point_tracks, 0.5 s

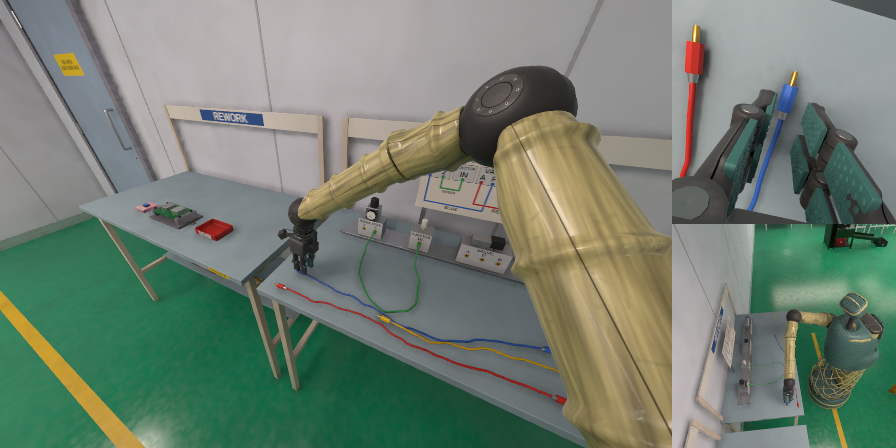R -114 142 786, -9 75 65, 52 -52 68, 25. Base. Camera 599, 0 -84 -54
0: (302.7, 239.4, 0.708)
1: (298.6, 267.7, 0.771)
2: (306.5, 259.5, 0.802)
base: (0.000, 0.000, 0.000)

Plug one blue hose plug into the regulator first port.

0: (302.5, 244.1, 0.738)
1: (299.5, 273.0, 0.792)
2: (306.9, 265.7, 0.823)
